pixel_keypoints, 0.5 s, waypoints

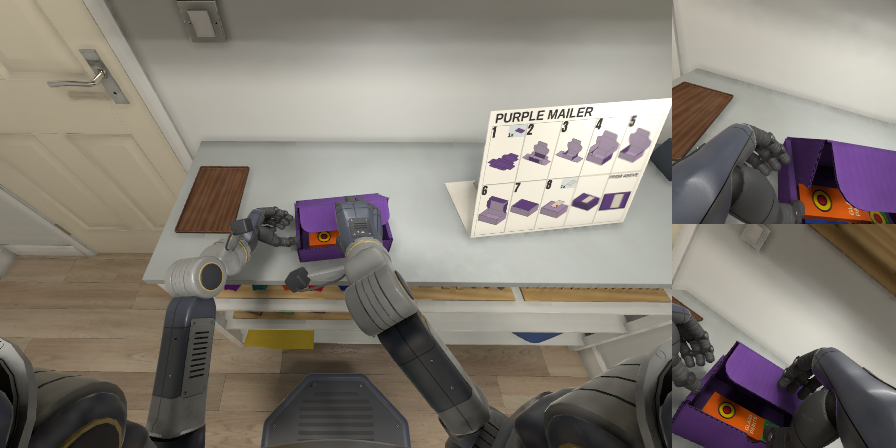R 14 11 562, -9 15 98, -6 -99 15, 45, tips 15 17 125, 21 77 125, 4 78 126, -12 77 121, -28 78 109. L -103 12 637, 73 11 68, 38 76 -53, 43, tips 15 -18 125, 21 -76 125, 4 -76 125, -12 -77 122, -28 -79 109. Base. Head 0 55. Camera 1415, 0 -57 -82

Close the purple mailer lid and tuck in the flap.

R515504501507538501505495500t500500500i500499500m500498499r500500500l500500500 L404504507459531503450495509t500500500i500500500m499500500r500500500 B500500500
